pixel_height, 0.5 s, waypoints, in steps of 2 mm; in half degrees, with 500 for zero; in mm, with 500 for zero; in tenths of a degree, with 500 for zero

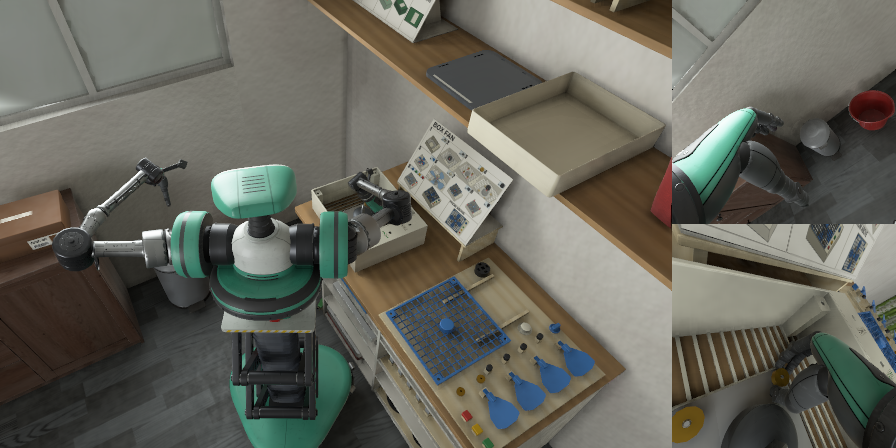R 180 1463 1338, -1 100 1, 93 1 -37, 24, tips 16 26 124, 24 65 125, 5 65 124, -10 40 59, -22 39 53. L -615 1176 1211, 0 100 0, 42 0 -91, 96, tips 15 12 123, 21 -106 124, 4 -106 125, -13 -107 122, -28 -104 102. Base. Camera 2271, 0 74 67, 100 1 0

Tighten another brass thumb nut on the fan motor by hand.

R380219404501372499505t499498499i500504500m500502500r500500500l500500500 L164191548 B500500500
